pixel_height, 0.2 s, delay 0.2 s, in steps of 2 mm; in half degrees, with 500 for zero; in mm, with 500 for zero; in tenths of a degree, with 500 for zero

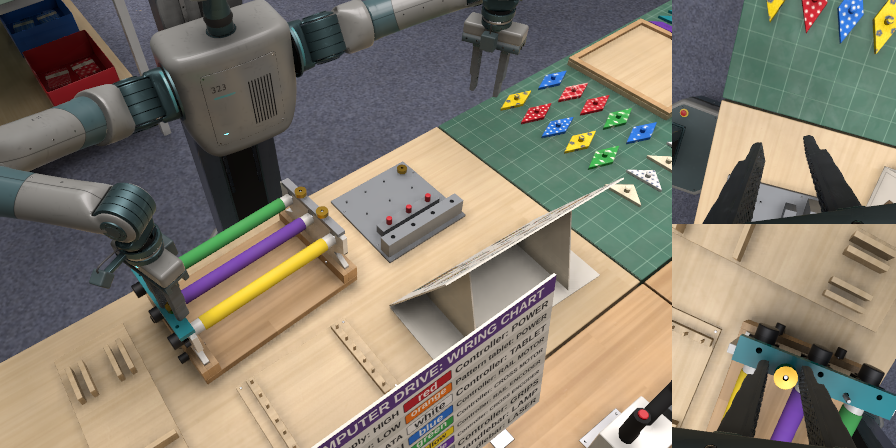R -348 879 566, 0 100 0, -79 0 61, 35. L 303 843 1122, 0 100 0, 86 0 -51, 45. Base. Camera 1902, -4 76 65, 100 6 0

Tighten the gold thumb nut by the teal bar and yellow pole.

R169298523500491500499 L484086530500500500500 B500500500
